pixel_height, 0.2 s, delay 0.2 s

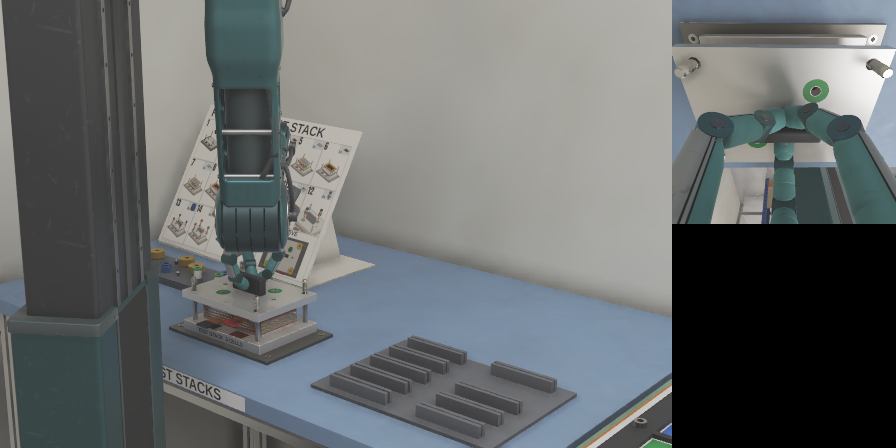R -129 555 1634, -1 100 -3, 33 -2 -94, 5, tips 0 -6 149, 5 3 151, -18 11 152. Base. Camera 641, 0 27 96, 100 0 0

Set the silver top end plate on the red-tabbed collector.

R252280081500500500529t500525481i465480463m539478468 B500500500
